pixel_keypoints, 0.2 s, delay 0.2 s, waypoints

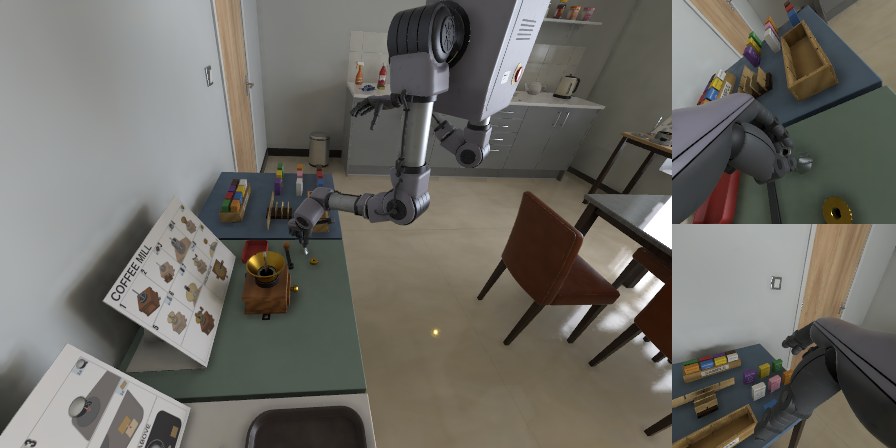R 109 -427 1227, -59 75 30, -63 -66 41, 96, tips 15 -12 123, 26 105 124, 5 106 125, -16 106 122, -40 102 103. L -119 67 1125, -6 82 57, 34 56 -76, 9, tips 15 -35 124, 22 -59 125, 5 -58 125, -11 -40 61, -27 -38 55. Base. Camera 759, 6 -82 -57

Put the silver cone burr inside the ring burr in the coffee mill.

R544305500535355500516333500 L467476482468519487467515480t502479492i499512495m500511495r500499496l500499498 B500500500
